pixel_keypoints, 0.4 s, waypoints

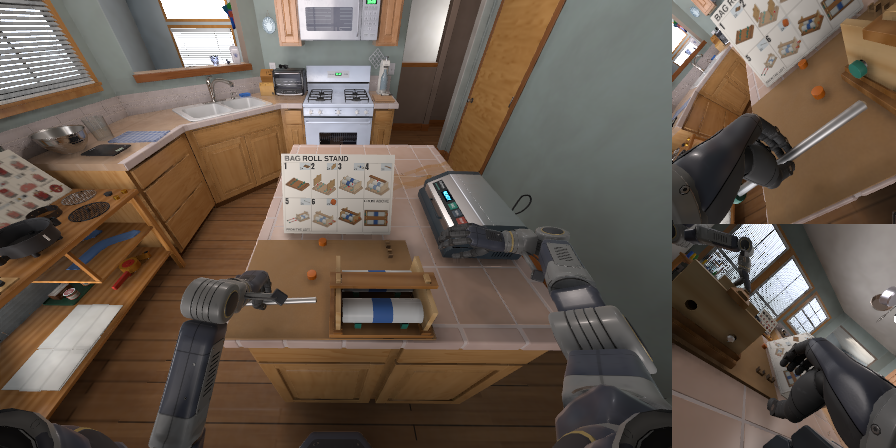R 347 81 686, -57 38 73, -79 -51 -35, 52, tips 15 13 124, 21 80 125, 4 80 125, -13 81 122, -27 83 110. L -191 205 597, 1 74 67, 0 67 -74, 11, tips 15 -33 124, 21 -59 126, 4 -59 125, -13 -58 121, -28 -56 109. Base. Head 0 41. Camera 1533, 0 -75 -66

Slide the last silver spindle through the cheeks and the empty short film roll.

R653518501617545498605531503t500501500i500500500m500500500r500500500l500500500 L415585473425630482426619469t500484494i499510496m500504498r500502499l500499500 B500500500 E500500
